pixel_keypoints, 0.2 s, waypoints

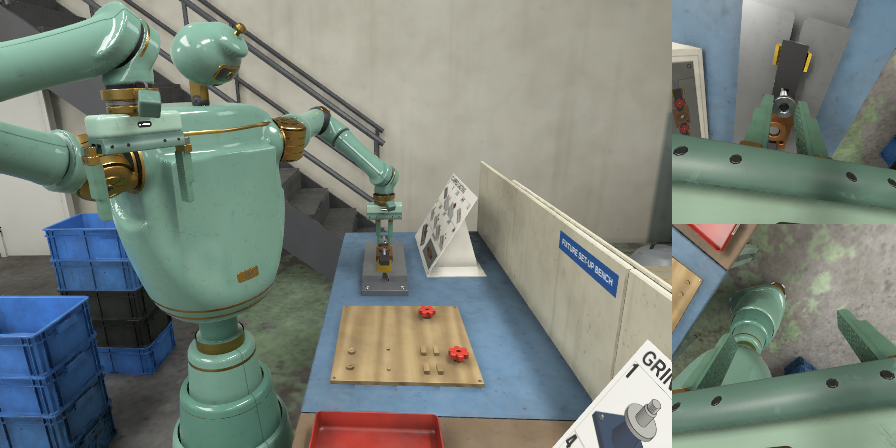R -262 -31 625, 5 96 28, -64 24 -73, 110. L 158 50 1453, 4 96 28, -99 1 10, 24. Base. Camera 588, -4 -96 -28

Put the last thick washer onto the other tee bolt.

R299335500354453500266482500 L547472506544525506550525507 B500500500
